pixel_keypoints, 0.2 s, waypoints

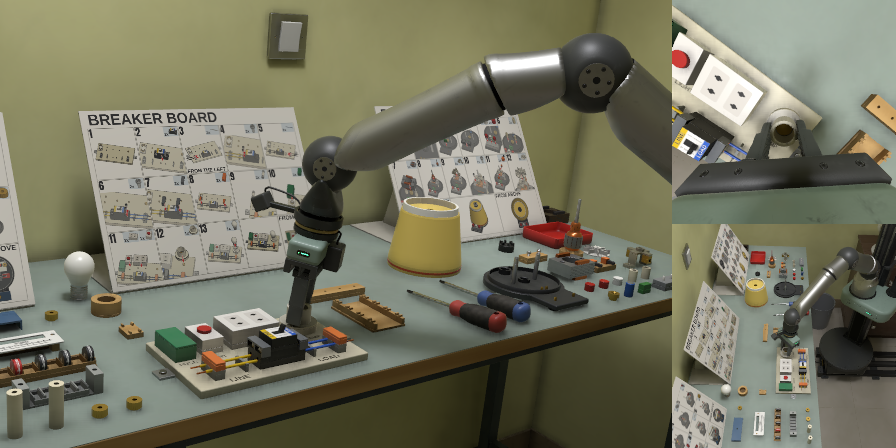R -54 126 1254, -21 93 29, 21 -25 95, 35. Camera 500, 9 -96 -27

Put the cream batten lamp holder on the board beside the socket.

R477517501460635514464628488
